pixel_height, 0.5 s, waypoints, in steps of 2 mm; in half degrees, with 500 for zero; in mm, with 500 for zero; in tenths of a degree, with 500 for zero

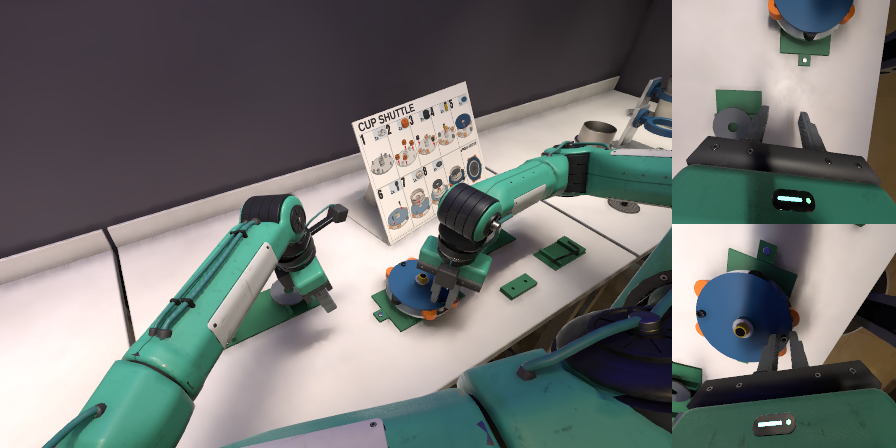R 202 551 447, 0 100 1, 86 1 -50, 17. L -21 523 432, 32 94 13, 39 0 -92, 44. Base. Camera 1471, 0 64 77, 100 0 0

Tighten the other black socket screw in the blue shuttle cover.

R442297460501394500500 L323293474500499501500 B500500500
